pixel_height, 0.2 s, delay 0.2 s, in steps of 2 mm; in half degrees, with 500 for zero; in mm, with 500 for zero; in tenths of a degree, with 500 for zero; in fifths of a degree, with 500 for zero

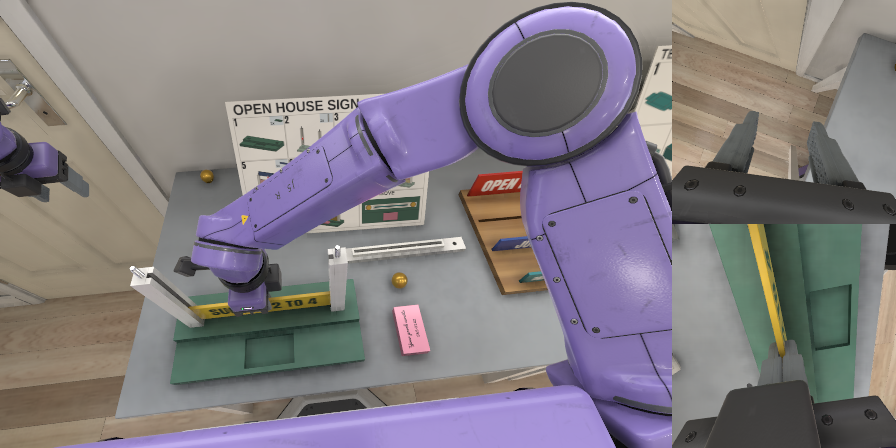R -132 534 190, 0 100 0, 12 0 -99, 5. L -515 441 373, -18 95 26, 96 11 27, 54. Base. Head -6 56. Camera 1384, 0 83 56, 100 0 0

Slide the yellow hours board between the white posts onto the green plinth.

R263302421500500500526 L062190472 B500500500
